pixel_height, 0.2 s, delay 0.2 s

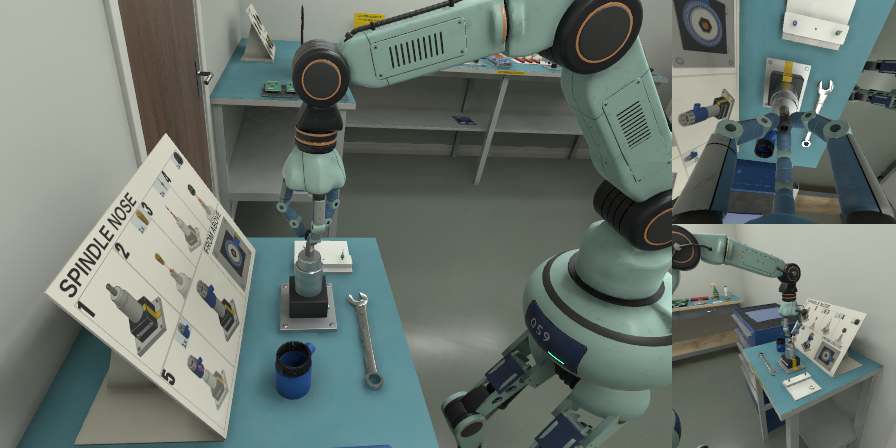R -15 380 562, -1 100 0, 97 1 -26, 13, tips 0 -14 146, 13 7 147, -12 7 146. Camera 553, 4 54 84, 100 -7 0

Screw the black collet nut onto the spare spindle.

R309235164500500500487t500504498i495497498m505497498
